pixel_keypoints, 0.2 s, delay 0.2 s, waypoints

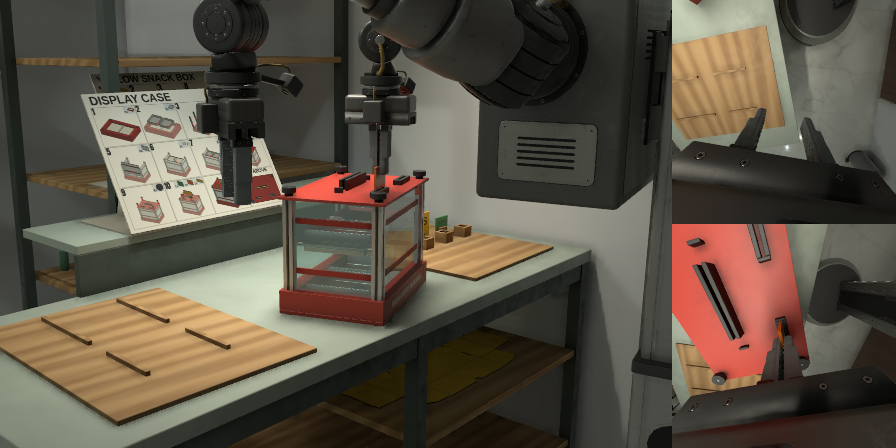R 75 -96 1323, 0 98 21, 93 8 -36, 3. L -128 -42 1004, 0 98 22, 38 21 -90, 49. Base. Camera 454, 0 -98 -22

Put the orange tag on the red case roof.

R544308499537414498547415500 L397309499408457500393444499 B500500500
